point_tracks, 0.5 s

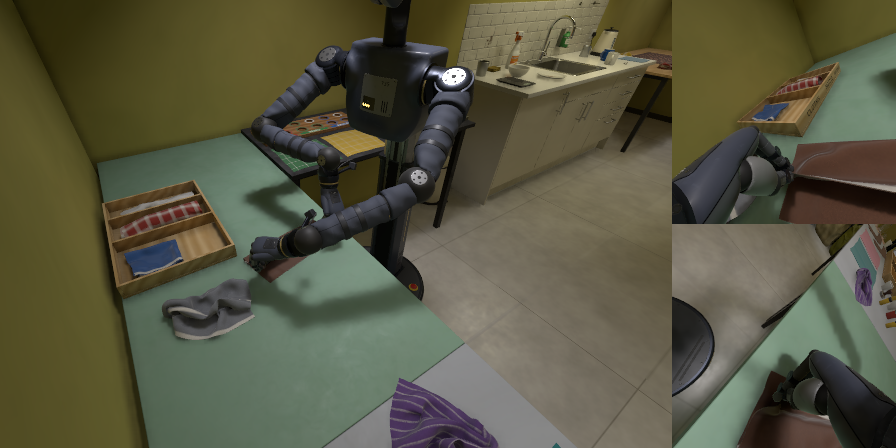R -29 -5 1119, -36 61 71, 51 76 -40, 0, tips 10 53 122, 20 43 123, 3 56 129, -12 47 122, -28 49 109. L -212 105 970, -25 57 78, 94 33 6, 0, tips 14 -42 125, 20 -50 125, 5 -47 125, -13 -47 121, -28 -49 109. Base. Camera 732, 2 -79 -61
0: (339.6, 198.1, 1.035)
1: (325.1, 219.2, 1.123)
2: (328.0, 223.6, 1.115)
3: (0.010, 0.053, 0.122)
4: (0.020, 0.043, 0.123)
5: (0.003, 0.056, 0.129)
6: (-0.012, 0.047, 0.122)
7: (-0.028, 0.049, 0.109)
10: (267.1, 236.7, 0.876)
11: (266.6, 259.8, 0.970)
12: (260.2, 257.5, 0.969)
13: (0.014, -0.042, 0.125)
14: (0.020, -0.050, 0.125)
15: (0.005, -0.047, 0.125)
16: (-0.013, -0.047, 0.121)
17: (-0.028, -0.049, 0.109)
base: (0.000, 0.000, 0.000)

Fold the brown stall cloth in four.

0: (332.3, 186.9, 1.037)
1: (319.1, 211.0, 1.121)
2: (322.2, 215.1, 1.112)
3: (0.018, 0.072, 0.112)
4: (0.019, 0.034, 0.118)
5: (0.005, 0.042, 0.121)
7: (-0.027, 0.049, 0.109)
10: (260.8, 223.1, 0.872)
11: (261.3, 250.1, 0.961)
12: (254.7, 248.0, 0.960)
13: (0.018, -0.069, 0.113)
14: (0.019, -0.034, 0.119)
15: (0.005, -0.040, 0.121)
